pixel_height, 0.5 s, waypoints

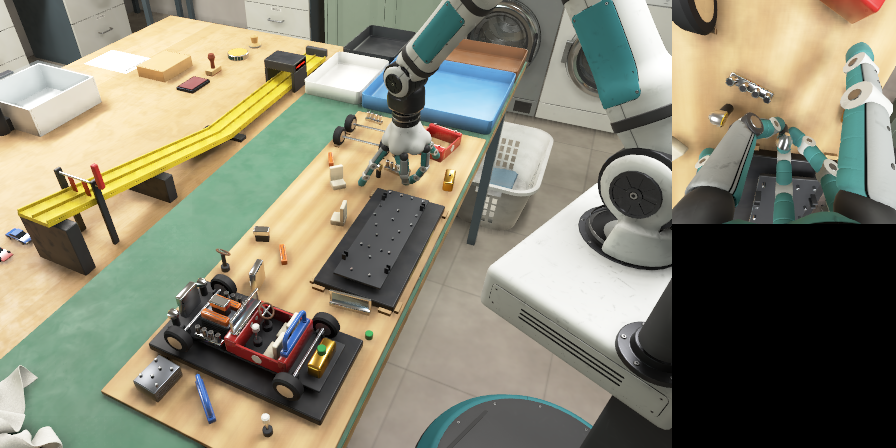R 161 692 980, 10 99 4, 41 0 -91, 6, tips 0 -12 146, 99 -32 141, 6 9 147, -6 9 146, -99 -32 141. Base. Camera 730, 0 65 76, 100 0 0

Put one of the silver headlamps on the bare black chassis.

R407154103503539504494t500515491i492503504m492489492r508489492l508503504
